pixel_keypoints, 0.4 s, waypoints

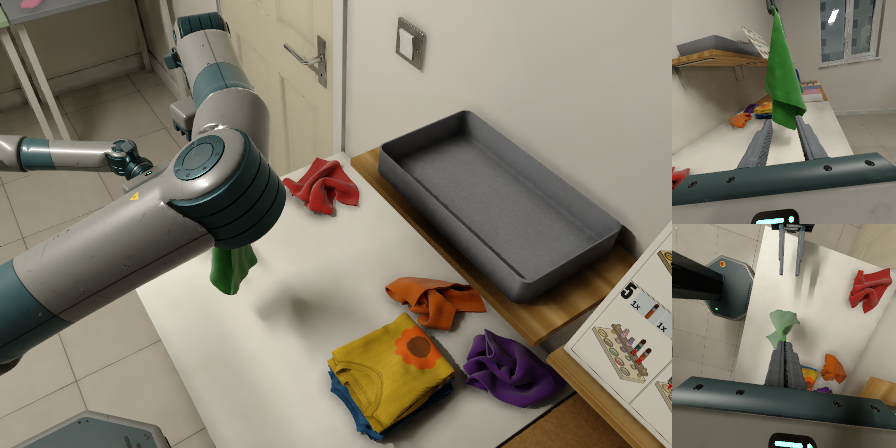R -193 -87 1038, 0 69 73, 75 -48 45, 2. L -322 -15 1308, 72 56 -41, -69 52 -50, 43. Base. Camera 1115, 0 -69 -73

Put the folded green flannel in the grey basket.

R380342499387430499393422499 L330440505348494504369475500 B500500500
